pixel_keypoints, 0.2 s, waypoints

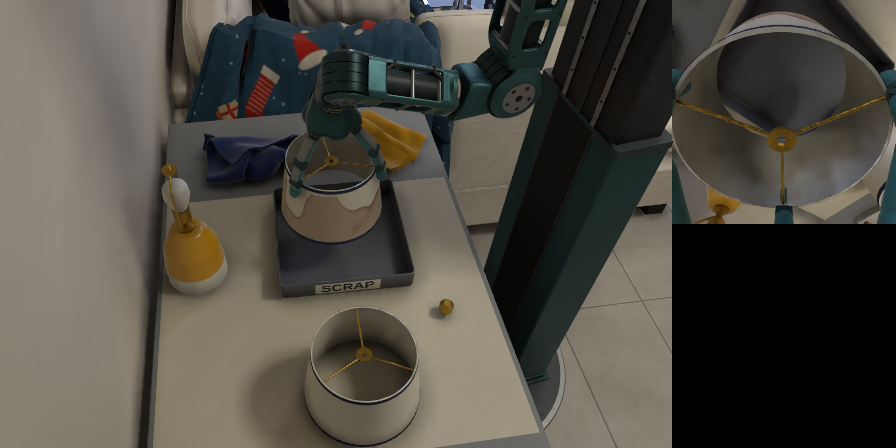R -7 -103 1048, 0 65 76, 27 73 -63, 148, tips 0 -89 149, 76 44 150, -76 44 150. Base. Camera 921, 0 -66 -75

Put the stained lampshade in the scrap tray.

R502348513492384510514476512t500509503i493491504m507491503 B500500500
